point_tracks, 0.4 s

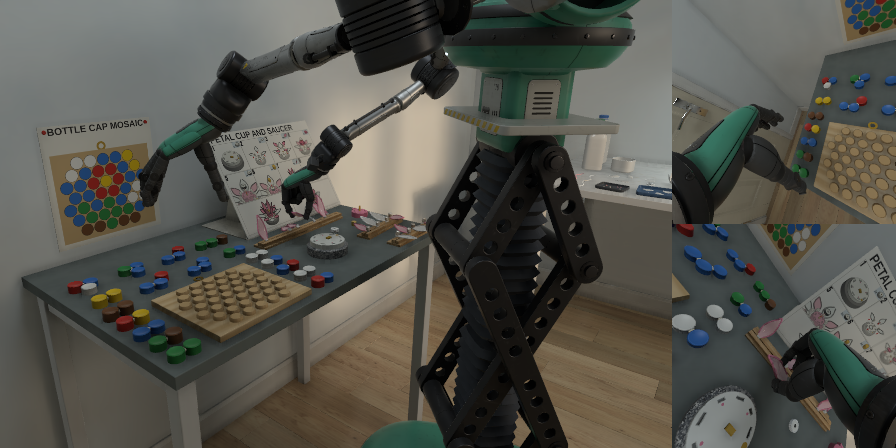R -97 -26 1287, 3 91 42, -94 -13 33, 13, tips 15 26 125, 15 64 125, 6 44 71, -10 41 63, -22 40 57. L -251 -48 844, 0 95 32, 99 -3 11, 96, tips 15 12 123, 21 -106 124, 4 -106 125, -13 -107 122, -28 -104 102. Base. Camera 476, 1 -95 -32
0: (294.5, 168.5, 1.237)
1: (303.2, 213.6, 1.282)
2: (291.5, 212.0, 1.293)
3: (0.015, 0.026, 0.125)
4: (0.015, 0.064, 0.125)
5: (0.006, 0.044, 0.071)
6: (-0.010, 0.041, 0.063)
7: (-0.022, 0.040, 0.057)
10: (179.7, 123.2, 0.805)
11: (221.4, 194.0, 0.850)
12: (151.0, 195.8, 0.838)
13: (0.015, 0.012, 0.123)
14: (0.021, -0.106, 0.124)
15: (0.004, -0.106, 0.125)
16: (-0.013, -0.107, 0.122)
17: (-0.028, -0.104, 0.102)
base: (0.000, 0.000, 0.000)

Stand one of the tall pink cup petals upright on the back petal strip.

0: (294.9, 164.9, 1.260)
1: (294.8, 211.7, 1.286)
2: (290.1, 209.8, 1.300)
3: (0.015, 0.029, 0.124)
4: (0.015, 0.061, 0.125)
5: (0.006, 0.043, 0.071)
7: (-0.021, 0.039, 0.057)
10: (179.7, 123.2, 0.805)
11: (221.4, 194.1, 0.850)
12: (151.1, 195.8, 0.838)
